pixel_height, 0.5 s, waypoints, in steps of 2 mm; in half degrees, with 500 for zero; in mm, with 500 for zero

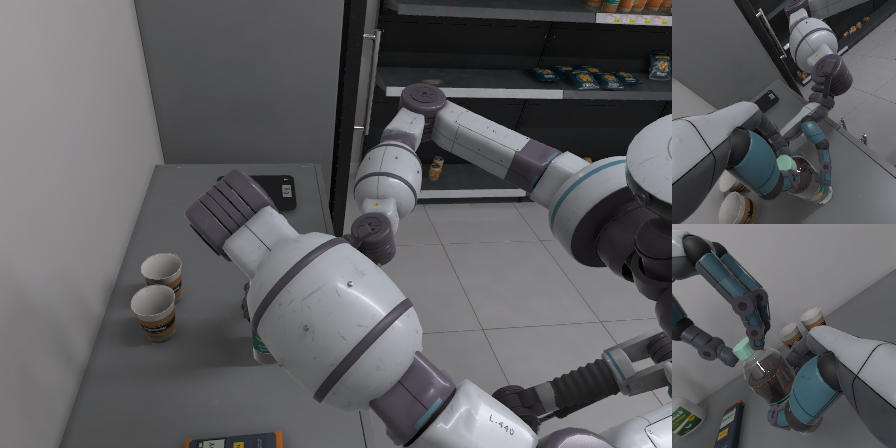R -73 646 539, -36 43 -83, -92 -1 39, 59, tips 23 18 153, 30 97 154, 6 97 154. L -74 544 535, -1 100 1, -3 1 -100, 22, tips 27 -33 153, 30 -77 154, 5 -75 154. Camera 1618, 4 62 79, 100 -7 0

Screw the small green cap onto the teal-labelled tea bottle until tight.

R270316486499500500485t502532494i500480496m500489498 L268278537499517499485t493473491i500520493m501510496
